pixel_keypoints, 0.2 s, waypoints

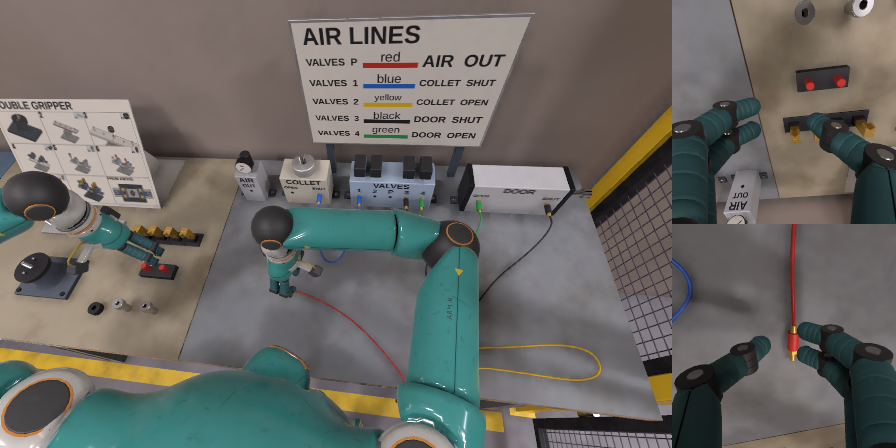R -102 126 733, 1 51 86, -37 80 -47, 22, tips 0 -20 146, 12 19 147, -12 19 147. L -408 62 673, 11 44 89, -96 -20 21, 40, tips 0 29 145, 12 -28 147, -12 -28 146. Base. Camera 732, -8 -53 -85

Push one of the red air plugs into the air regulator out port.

R440551509453571508445595508t500500500i500500500m500500500 L263507500296539499317547501t500500500i500499500m500500500 B500500500
